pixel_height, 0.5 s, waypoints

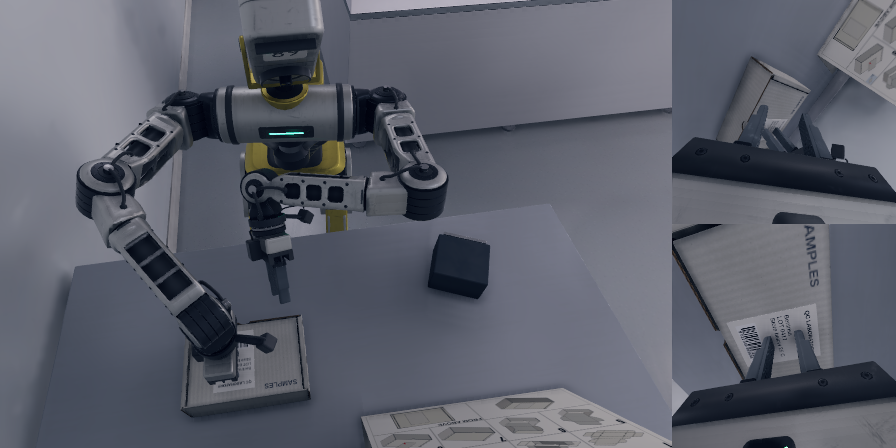R -187 797 233, 0 100 0, 15 -1 -99, 30. L -99 732 350, 15 72 -68, 40 -67 -63, 44. Base. Camera 887, 1 82 57, 100 -1 0

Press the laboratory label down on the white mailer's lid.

R230351102501500501494 L294290165507468525512 B500500500
